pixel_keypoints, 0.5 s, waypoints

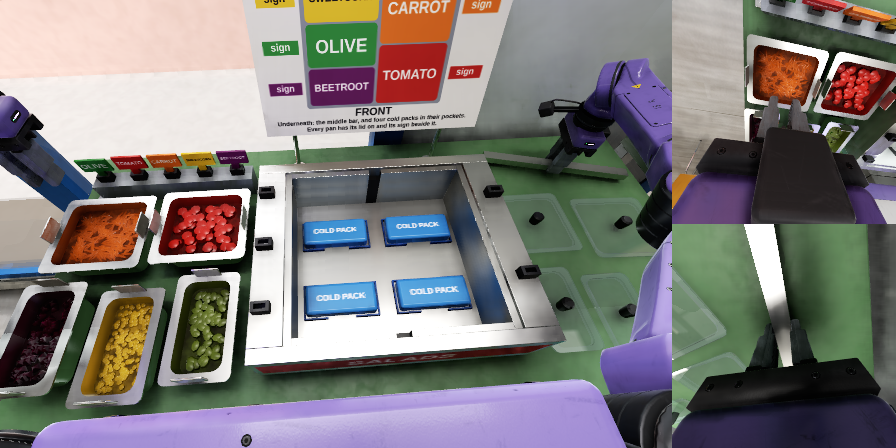R 521 -144 744, 0 53 85, 18 -83 52, 21. L -450 -75 479, 0 53 85, 100 -6 4, 18. Base. Head -4 58. Camera 1359, 0 -53 -85

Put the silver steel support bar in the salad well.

R814296230763388274758372270 L137329499 B500500500 E500500
